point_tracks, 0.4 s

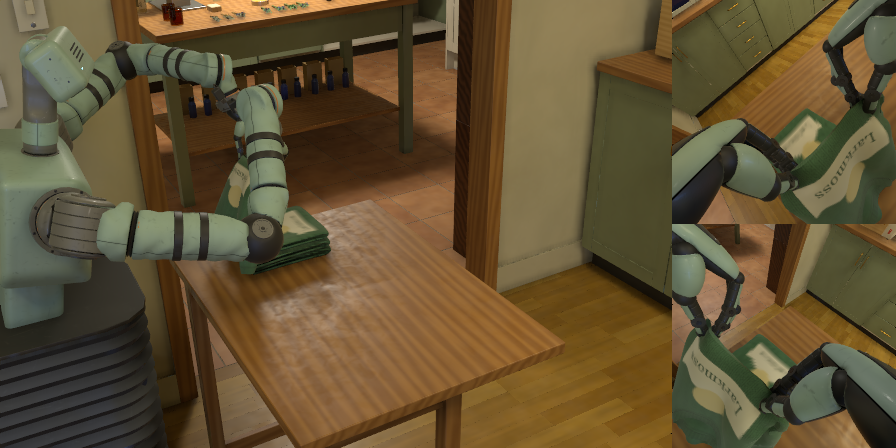R -159 -110 1708, -42 76 49, 74 -2 67, 0, tips 18 29 105, 18 42 105, 6 39 103. L -210 -154 1800, -19 98 9, -93 -15 -34, 0, tips 9 -34 104, 18 -44 105, 8 -48 106. Base. Camera 903, -5 -89 -45
0: (283.2, 126.8, 1.649)
1: (257.8, 172.0, 1.701)
2: (265.2, 172.3, 1.715)
3: (0.018, 0.029, 0.105)
4: (0.018, 0.042, 0.105)
5: (0.006, 0.039, 0.103)
10: (253.0, 103.7, 1.789)
11: (239.1, 154.9, 1.796)
12: (247.5, 156.5, 1.803)
13: (0.009, -0.034, 0.104)
14: (0.018, -0.044, 0.105)
15: (0.008, -0.048, 0.106)
base: (0.000, 0.000, 0.000)

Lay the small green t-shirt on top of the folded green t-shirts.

0: (290.9, 129.4, 1.658)
1: (263.6, 173.5, 1.709)
2: (270.9, 174.0, 1.723)
3: (0.019, 0.070, 0.081)
4: (0.014, 0.015, 0.089)
5: (0.004, 0.033, 0.098)
10: (260.0, 106.0, 1.800)
11: (244.7, 156.5, 1.804)
12: (253.0, 158.3, 1.811)
13: (0.018, -0.069, 0.082)
14: (0.015, -0.019, 0.091)
15: (0.004, -0.034, 0.099)
